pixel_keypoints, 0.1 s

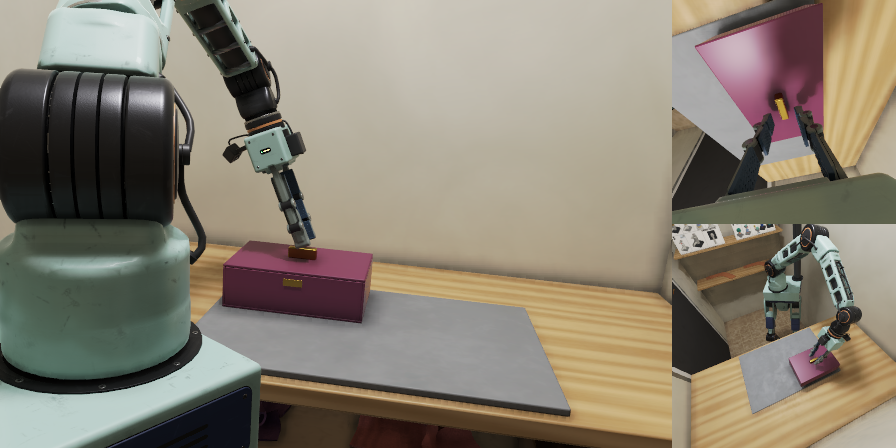R -58 13 1035, 32 93 17, 14 -22 96, 39. Camera 397, 7 -97 -24

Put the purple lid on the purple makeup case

R440374491459478491466468491
